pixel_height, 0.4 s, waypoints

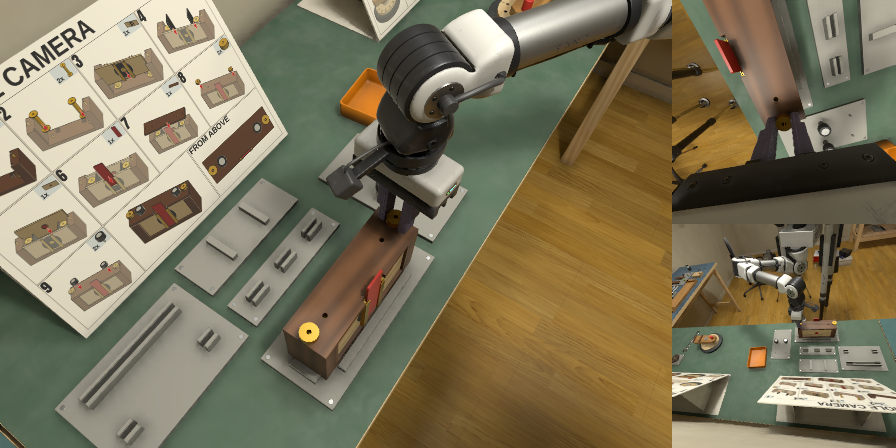R 78 535 350, 0 100 0, -75 0 66, 20. Camera 636, 1 85 53, 100 -1 0

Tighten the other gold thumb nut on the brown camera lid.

R395215101500584500494
